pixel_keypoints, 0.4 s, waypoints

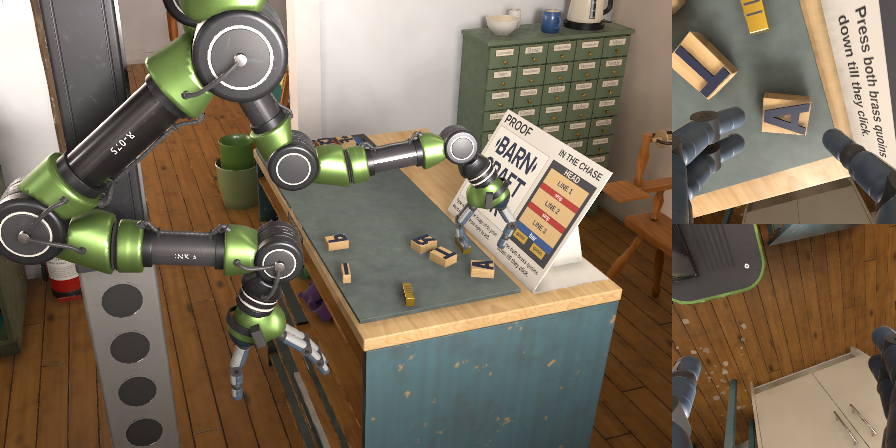R -92 250 1202, 27 83 49, 95 -32 2, 126, tips 0 -75 146, 12 74 147, -12 74 147. L 324 37 1619, 1 89 46, 99 5 -12, 59, tips 0 39 145, 12 -38 147, -12 -38 147. Base. Camera 876, -1 -89 -47

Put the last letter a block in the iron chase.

R420645498402750498486707498i500500500m500500500 L651451498666526498626523498t500500500i500500500m500500500 B500500500
